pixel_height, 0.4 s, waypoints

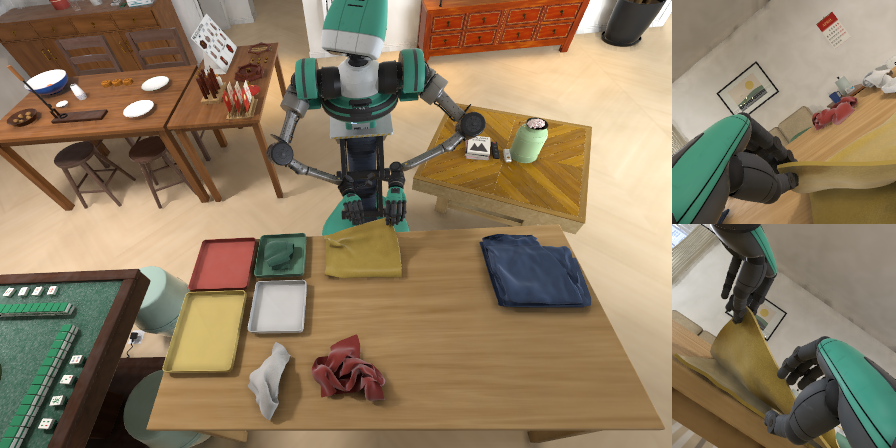R 1 1065 835, 17 51 -85, 10 -86 -50, 40, tips 15 19 124, 21 74 125, 4 75 125, -12 75 121, -27 77 109. L 114 997 771, -11 72 -69, 11 70 71, 0, tips 15 -36 125, 23 -51 126, 3 -51 126, -12 -47 122, -28 -49 109. Base. Camera 1108, -7 79 61, 100 9 0

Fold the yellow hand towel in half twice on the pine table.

R362220041500500500501t500499500i500500500m500501499l500500500 L389220113500500500500t503476490i497514494m501506497r500499500l500500500 B500500500
